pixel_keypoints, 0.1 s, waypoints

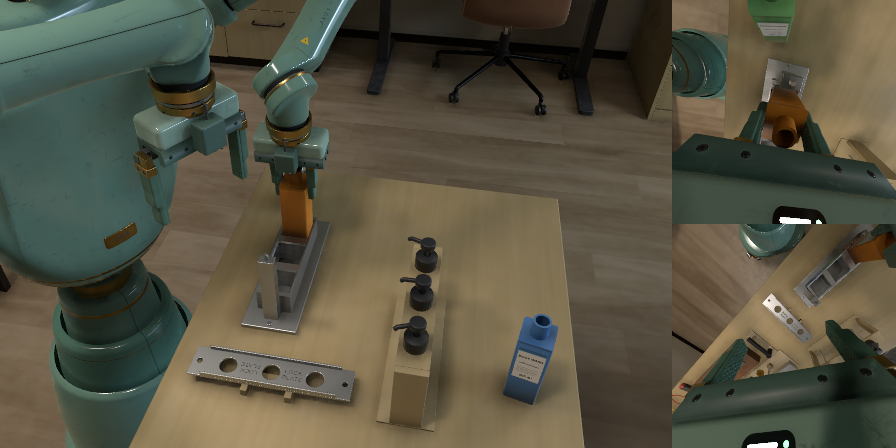R -163 -42 763, 0 75 66, 67 -49 56, 110. L -67 -59 1049, 3 66 75, 98 13 -15, 44. Base. Camera 776, 0 -75 -66

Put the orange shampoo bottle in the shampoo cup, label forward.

R350318501 L454377511475459511444453510 B500500500
